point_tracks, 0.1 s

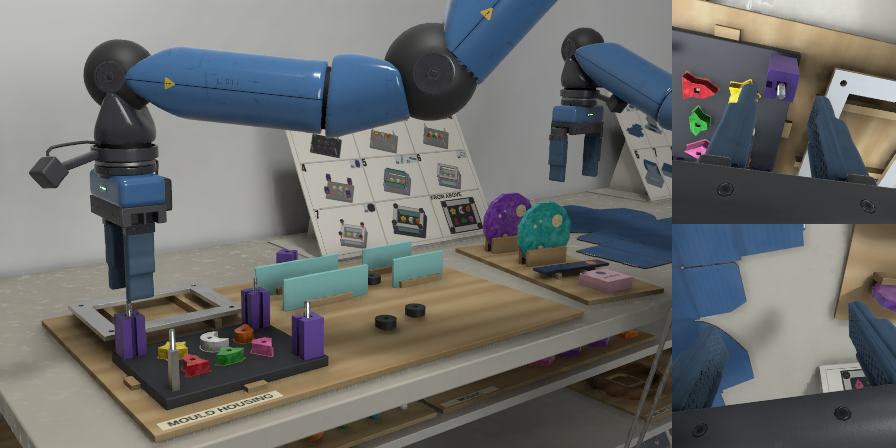R 442 -96 1414, -1 98 21, -77 13 -62, 94. L -226 64 839, -1 98 21, -60 -18 78, 40. Base. Camera 345, 1 -98 -21
0: (577.8, 105.9, 1.388)
1: (590.4, 168.5, 1.449)
2: (554.8, 173.9, 1.378)
10: (124.9, 173.5, 0.814)
11: (119.5, 274.9, 0.863)
12: (140.6, 288.0, 0.816)
base: (0.000, 0.000, 0.000)

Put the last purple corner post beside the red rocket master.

0: (577.8, 106.0, 1.388)
1: (590.3, 168.6, 1.449)
2: (554.8, 174.0, 1.379)
10: (148.5, 163.2, 0.849)
11: (141.3, 261.7, 0.897)
12: (166.5, 272.5, 0.852)
